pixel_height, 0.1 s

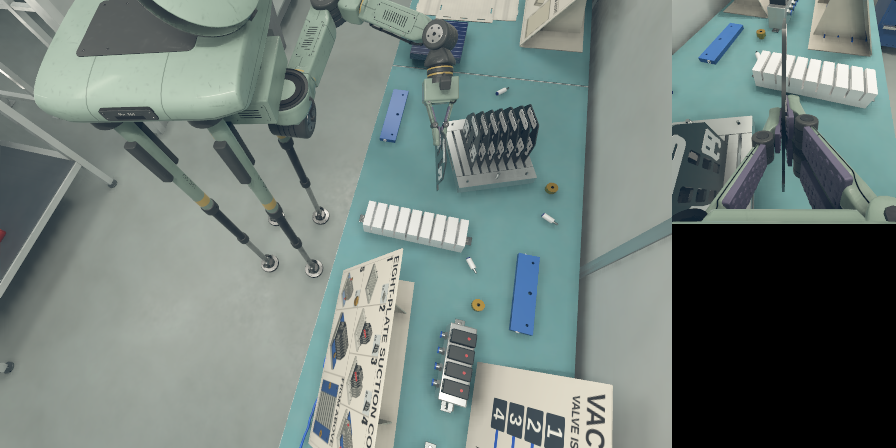R 166 792 558, -2 56 -83, -100 0 2, 2. Base. Camera 947, -12 91 39, 99 13 0

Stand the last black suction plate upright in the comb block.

R447132143482496501498 B500500500
